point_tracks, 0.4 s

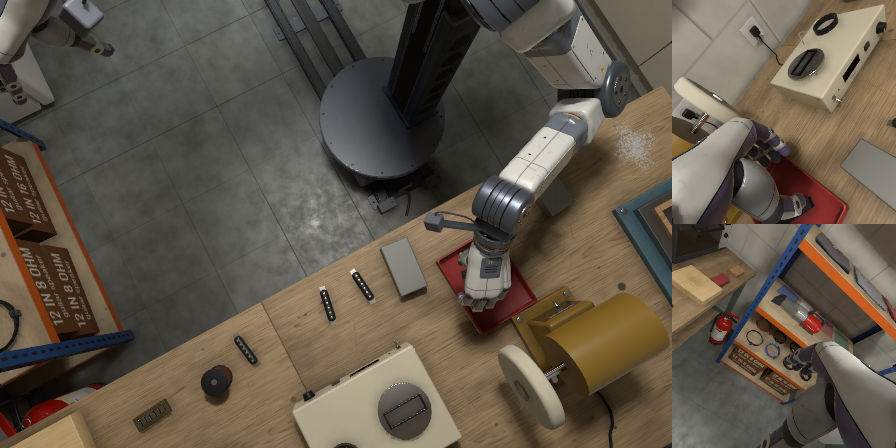R -333 -185 577, -1 15 99, -87 48 -7, 96, tips 15 -12 123, 21 106 124, 4 106 125, -13 107 122, -28 104 102. L 241 103 902, 0 15 99, -4 -99 15, 48, tips 15 -15 125, 21 -79 126, 4 -78 126, -13 -79 122, -27 -81 109. Camera 1898, 1 -15 -99
0: (-11.8, 11.9, 0.458)
1: (102.9, 48.0, 0.581)
2: (14.7, 91.8, 0.572)
3: (0.015, -0.012, 0.123)
4: (0.021, 0.106, 0.124)
5: (0.004, 0.106, 0.125)
6: (-0.013, 0.107, 0.122)
7: (-0.028, 0.104, 0.102)
10: (482.6, 275.1, 0.783)
11: (461.5, 259.6, 0.907)
12: (464.4, 295.9, 0.897)
13: (0.015, -0.015, 0.125)
14: (0.021, -0.079, 0.126)
15: (0.004, -0.078, 0.126)
16: (-0.013, -0.079, 0.122)
17: (-0.027, -0.081, 0.109)

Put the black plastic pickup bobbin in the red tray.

done
